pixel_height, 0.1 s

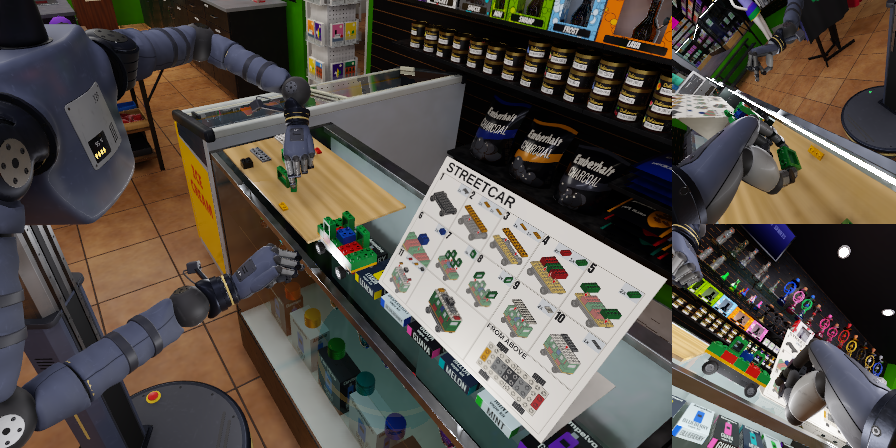R -73 601 698, 77 50 39, 45 -86 23, 0, tips 21 44 80, 18 47 124, 6 43 74, -10 40 66, -22 39 60. L -109 588 1031, 0 100 0, -6 0 100, 15, tips 15 -25 124, 16 -66 125, 7 -45 63, -10 -42 56, -22 -42 51. Base. Camera 674, 0 58 82, 100 0 0

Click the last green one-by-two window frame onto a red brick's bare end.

R298267073t500501500i500500500m500500500r500500500l500500500 L294177095500499500485t502480495i502519494m500500501r500500500l500500500 B500500500
